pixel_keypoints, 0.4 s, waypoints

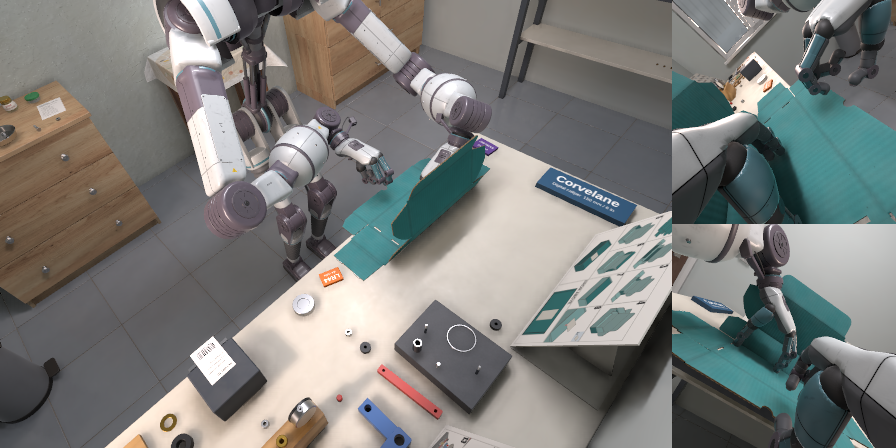R 135 -119 1223, 42 81 41, 53 14 -83, 22, tips 24 29 133, 25 87 135, 9 55 93. L 296 -75 1172, 19 71 68, 73 -56 38, 105, tips 21 5 154, 29 -118 155, 6 -121 155. Base. Camera 907, -10 -63 -77

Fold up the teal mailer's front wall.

R528391502538442505548444499t500501500i500500500m500500500 L597417507612447508583484507t500503500i501491499m500498500 B500500500
